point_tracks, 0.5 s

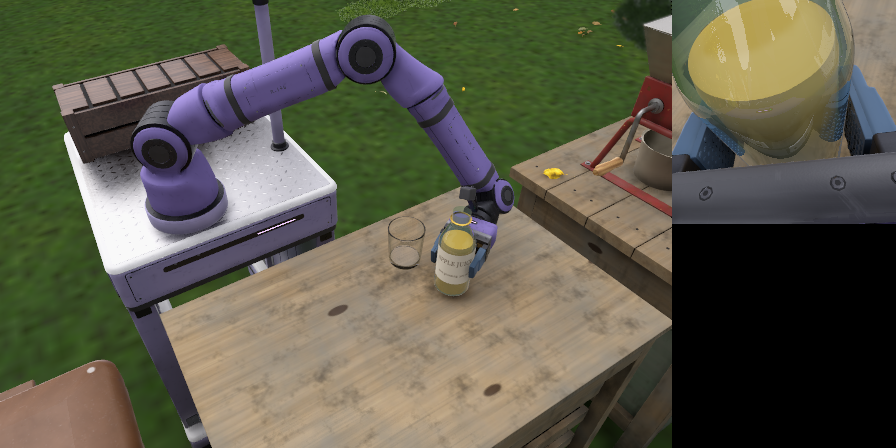R 236 73 1002, -54 69 -47, -83 -34 45, 70. Camera 809, -4 -75 -66
0: (477.8, 218.2, 1.059)
1: (474.7, 268.3, 0.982)
2: (432.5, 251.3, 1.022)

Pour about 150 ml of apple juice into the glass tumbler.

0: (485.2, 197.2, 1.047)
1: (485.1, 243.7, 0.965)
2: (446.6, 238.3, 1.013)
